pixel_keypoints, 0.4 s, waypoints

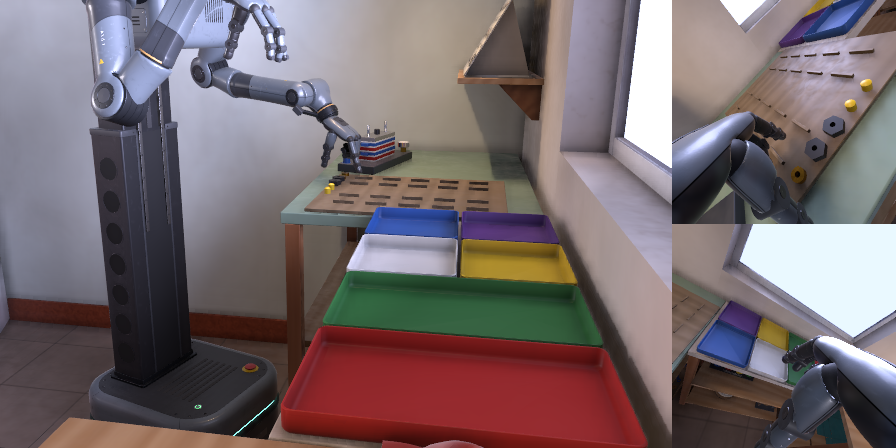R -153 -320 1236, 0 96 28, 88 13 -46, 96, tips 17 -13 122, 29 106 123, 6 107 125, -18 107 121. L 19 -162 1825, -1 96 28, -86 -15 49, 71, tips 17 13 122, 29 -105 124, 6 -44 75, -13 -40 66. Base. Camera 1198, 0 -96 -28

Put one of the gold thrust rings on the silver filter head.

R416146500 L506349501496412498517415504t500482499i499513501m500500500r500500500 B500500500
